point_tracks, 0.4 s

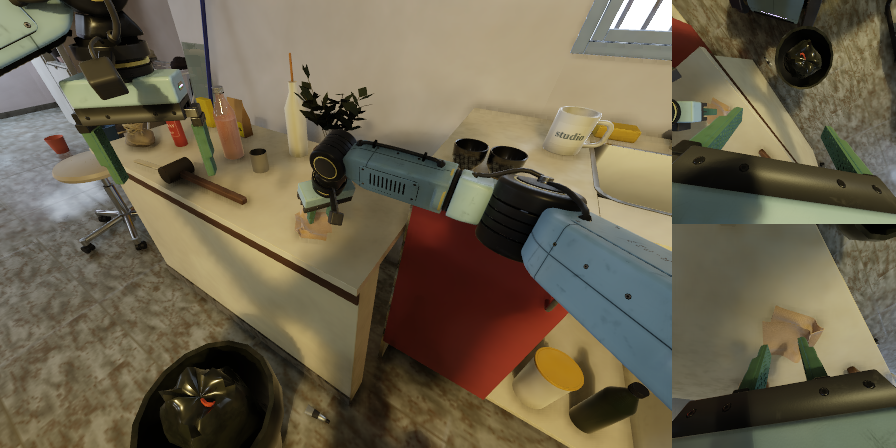R -38 -21 658, -17 48 86, -90 27 -33, 39. L -242 -77 387, 0 77 64, -98 13 -15, 110. Camera 1221, 0 -77 -64
0: (326.6, 184.8, 0.555)
1: (330.2, 211.4, 0.668)
2: (307.9, 217.7, 0.649)
10: (122.6, 74.2, 0.310)
11: (114.3, 173.1, 0.377)
12: (212.7, 164.3, 0.397)

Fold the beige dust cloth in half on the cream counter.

0: (330.9, 194.7, 0.568)
1: (332.5, 217.8, 0.683)
2: (309.9, 225.7, 0.660)
10: (122.6, 74.4, 0.310)
11: (114.3, 173.3, 0.377)
12: (212.7, 164.5, 0.397)
